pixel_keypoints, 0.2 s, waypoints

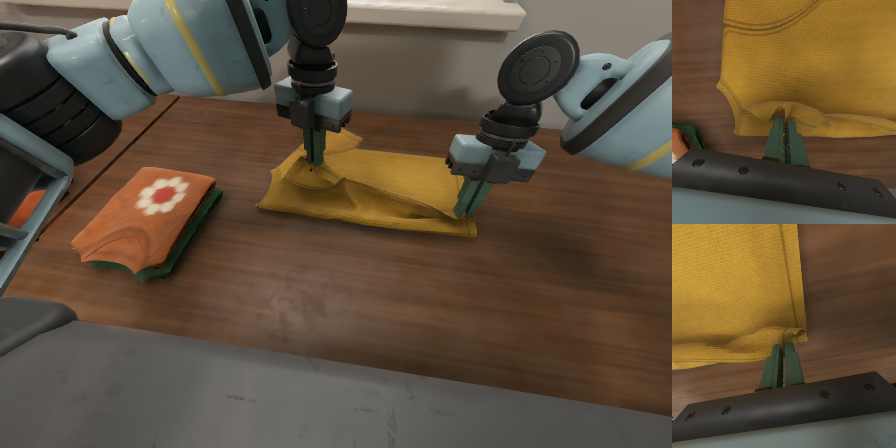R 230 -26 402, -5 77 64, 99 12 -7, 5. L -39 -126 424, -5 64 77, 90 36 -24, 5. Base. Head 8 57. Camera 1115, 0 -55 -84

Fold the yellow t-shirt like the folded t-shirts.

R654379540615474530632478529 L480309572488408555475401559 B500500500 E499500
